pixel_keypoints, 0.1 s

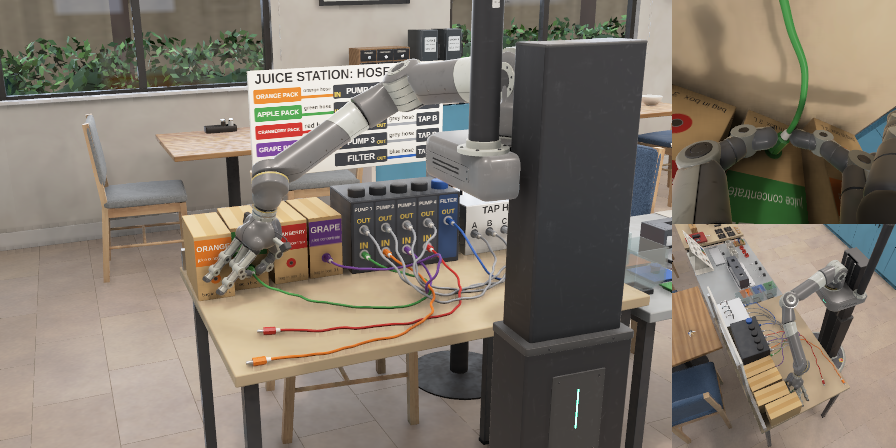R -213 129 1876, -20 85 49, -71 21 -67, 13, tips 0 -20 158, 30 123 159, 0 17 160, -30 120 161. Base. Camera 1508, -2 -96 -29

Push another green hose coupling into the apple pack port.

R423514503420570502412574504t500501499i500502499m500500500r500505496 B500500500
